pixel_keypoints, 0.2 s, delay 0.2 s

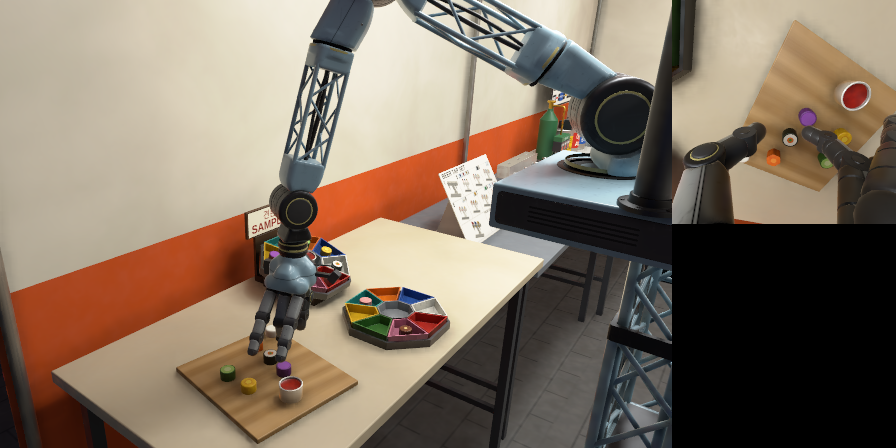R -92 226 1185, -2 95 32, -35 29 -89, 48, tips 0 -36 176, 30 125 157, 0 34 178, -30 124 157. Camera 717, 1 -94 -34

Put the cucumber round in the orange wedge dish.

R423586474433652477413676473t500500500i500500500m500500500
